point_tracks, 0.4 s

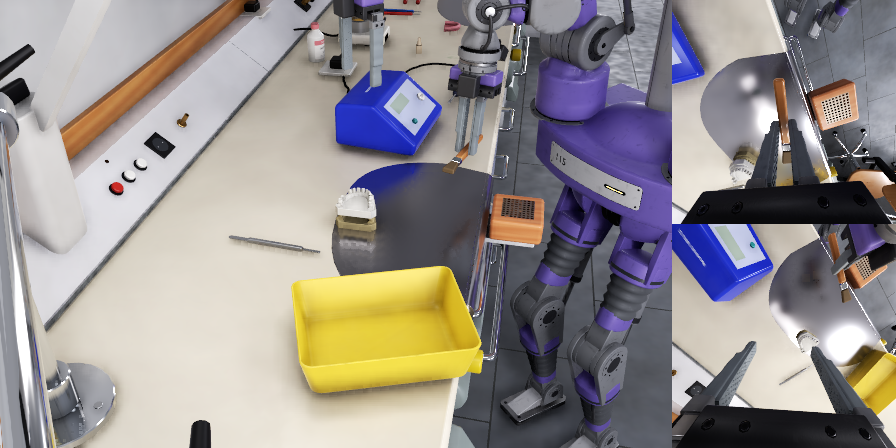R 42 -258 1159, 3 82 57, 50 48 -72, 80. L 230 -137 1216, -4 89 46, 85 27 -45, 13. Camera 682, -3 -82 -56
0: (359.0, -3.0, 1.091)
1: (344.7, 60.1, 1.195)
2: (376.2, 78.8, 1.123)
10: (474.6, 78.3, 1.160)
11: (474.2, 147.3, 1.208)
12: (456.8, 143.2, 1.223)

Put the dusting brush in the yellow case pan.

0: (359.2, -4.6, 1.090)
1: (344.8, 58.7, 1.194)
2: (376.3, 77.4, 1.122)
10: (474.7, 77.1, 1.159)
11: (470.7, 145.5, 1.210)
12: (460.1, 143.0, 1.219)
